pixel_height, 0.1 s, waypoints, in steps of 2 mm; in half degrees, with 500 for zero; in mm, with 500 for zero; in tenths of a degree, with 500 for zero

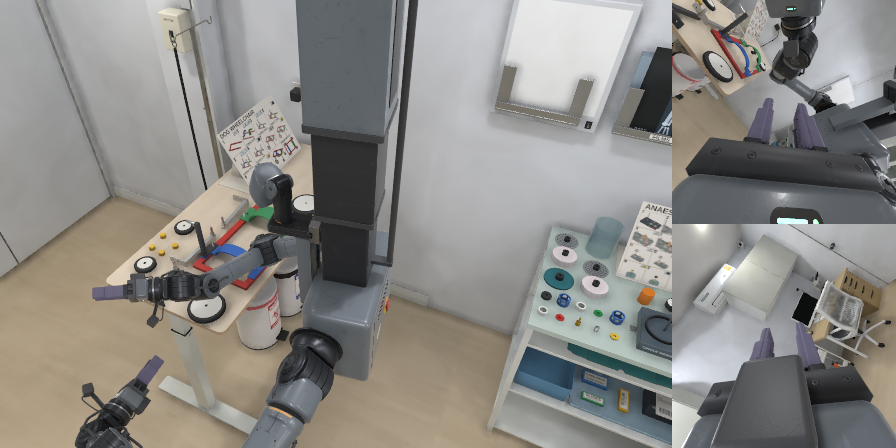R -627 993 860, -95 -18 -26, -29 80 53, 34. L -467 1094 714, 35 1 94, 59 -78 -21, 31. Base. Camera 2228, 0 66 75, 100 1 0

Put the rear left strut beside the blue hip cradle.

R088304606554490513503 L153363567501500501500 B500500500
